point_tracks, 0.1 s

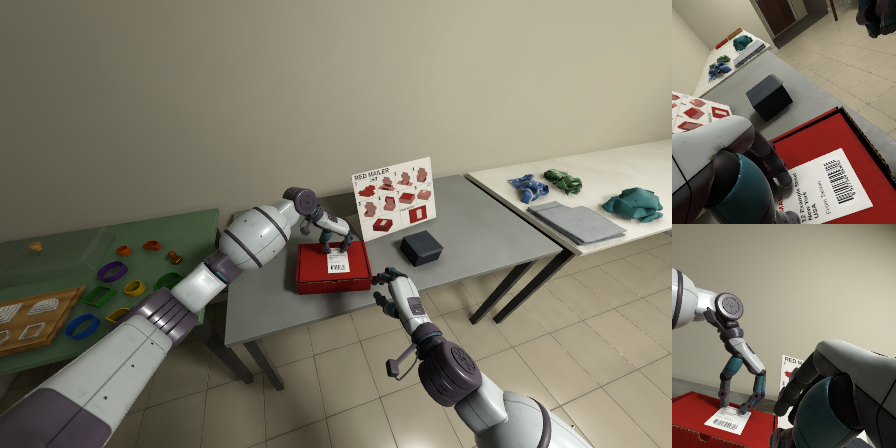R 121 183 634, -34 10 93, 5 -99 12, 16, tips 21 40 153, 30 75 155, 6 76 155. L -3 93 841, -4 75 66, -97 13 -20, 30, tips 21 -33 153, 30 -83 155, 6 -83 155. Base. Head 0 42. Camera 1519, 0 -74 -67
0: (404.4, 296.8, 0.522)
1: (377.4, 294.3, 0.632)
2: (377.8, 281.3, 0.636)
3: (0.021, 0.040, 0.153)
4: (0.030, 0.075, 0.155)
5: (0.006, 0.076, 0.155)
10: (335.6, 224.0, 0.762)
11: (327.8, 248.8, 0.836)
12: (340.7, 246.8, 0.846)
13: (0.021, -0.033, 0.153)
14: (0.030, -0.083, 0.155)
15: (0.006, -0.083, 0.155)
base: (0.000, 0.000, 0.000)
head: (-0.002, 0.735)

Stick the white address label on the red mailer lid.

0: (404.5, 296.4, 0.523)
1: (377.5, 294.1, 0.633)
2: (377.9, 281.0, 0.637)
3: (0.021, 0.040, 0.154)
10: (339.0, 225.6, 0.763)
11: (329.8, 250.2, 0.837)
12: (343.6, 248.2, 0.848)
14: (0.029, -0.088, 0.156)
15: (0.006, -0.086, 0.155)
